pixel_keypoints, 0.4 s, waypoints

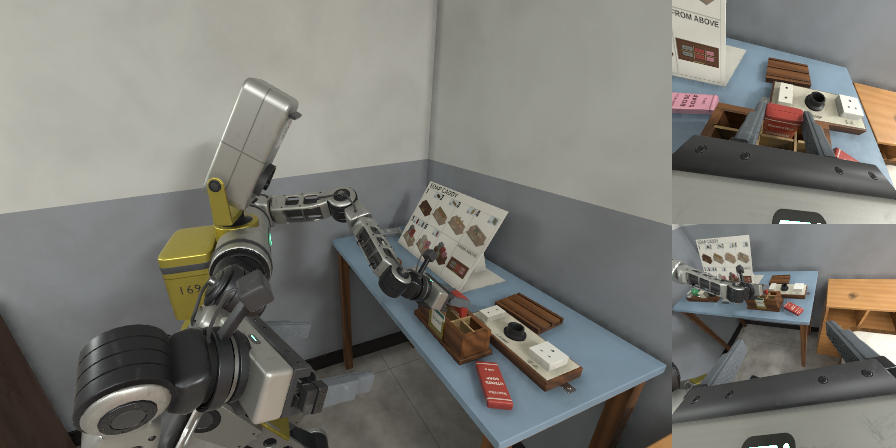R -10 156 379, 73 19 66, 63 20 -75, 110. L 321 192 823, 87 27 40, 30 35 -89, 49. Base. Camera 628, -5 -92 -38

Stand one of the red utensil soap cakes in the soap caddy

R399707500 L585594500633623481608592517 B500500500
